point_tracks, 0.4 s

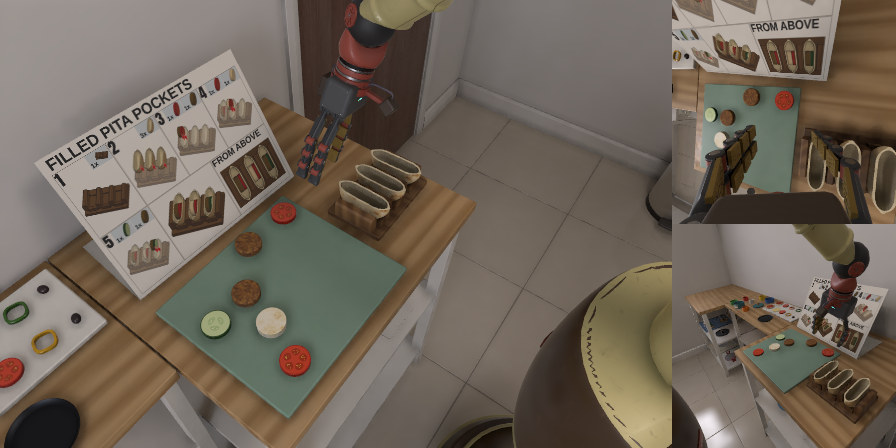R -26 -115 964, -30 73 61, 45 -46 77, 87. Camera 1635, 0 -63 -78
0: (340.6, 106.4, 0.890)
1: (307.3, 172.7, 0.923)
2: (334.1, 151.9, 1.005)

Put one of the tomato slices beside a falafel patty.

0: (321.5, 115.7, 0.888)
1: (288.1, 177.4, 0.938)
2: (326.8, 159.7, 1.002)
